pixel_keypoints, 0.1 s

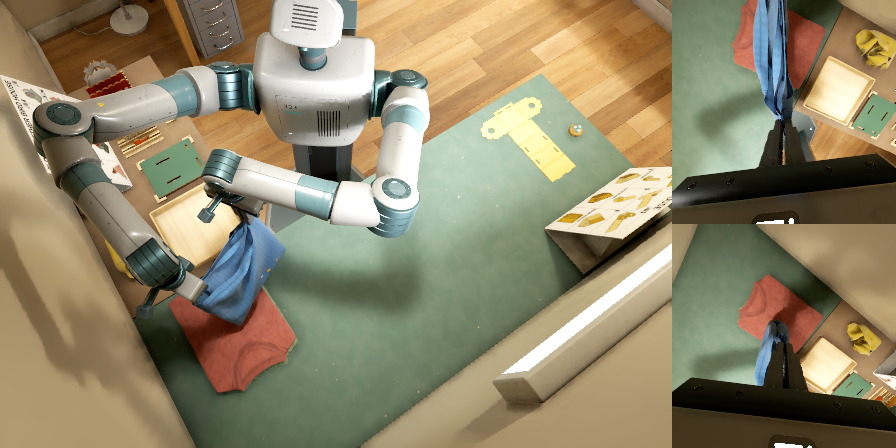R -336 163 1069, -1 35 94, -88 -45 16, 4. L -224 -15 1137, -1 35 94, -92 -38 14, 6. Base. Camera 1452, 1 -35 -94

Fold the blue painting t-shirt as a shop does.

R343583499361604500356598499 L402461500408488499414491500 B500500500
